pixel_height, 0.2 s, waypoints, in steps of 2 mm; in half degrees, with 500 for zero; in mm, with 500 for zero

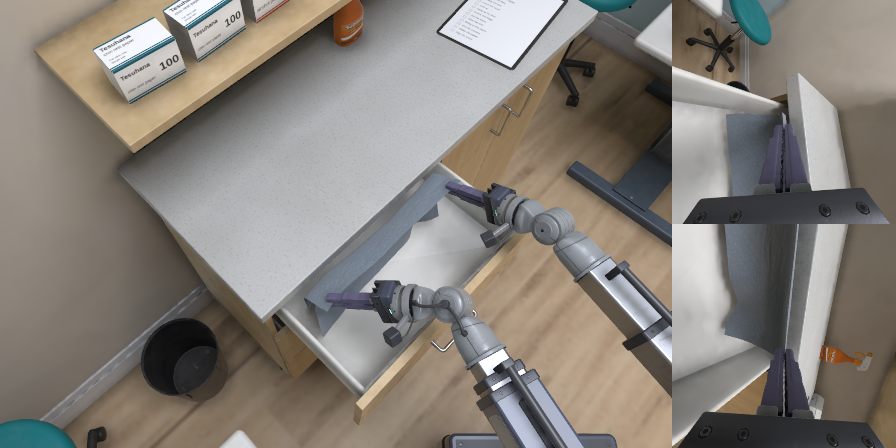R 245 966 589, -63 45 63, -32 -89 32, 2. L -15 966 334, -87 46 20, -37 -86 36, 2. Camera 1865, -1 89 46, 100 1 0

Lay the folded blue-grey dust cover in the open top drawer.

R444182448499500499498 L324293448507512496498
